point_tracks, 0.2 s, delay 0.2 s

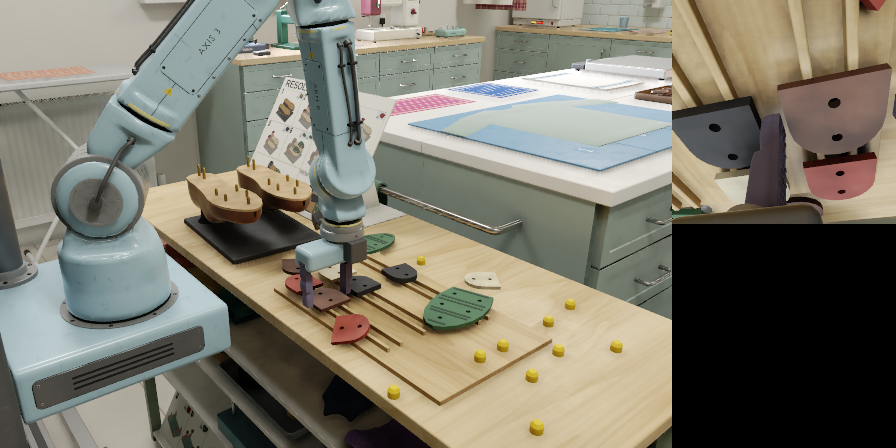R 11 102 1000, 1 93 37, -80 23 -56, 63. Base. Camera 1258, -1 -93 -37
0: (341.2, 216.7, 0.956)
1: (361.3, 278.5, 1.023)
2: (320.8, 293.0, 0.977)
base: (0.000, 0.000, 0.000)

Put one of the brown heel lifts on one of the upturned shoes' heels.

0: (341.2, 218.6, 0.958)
1: (361.3, 280.2, 1.025)
2: (320.8, 294.8, 0.979)
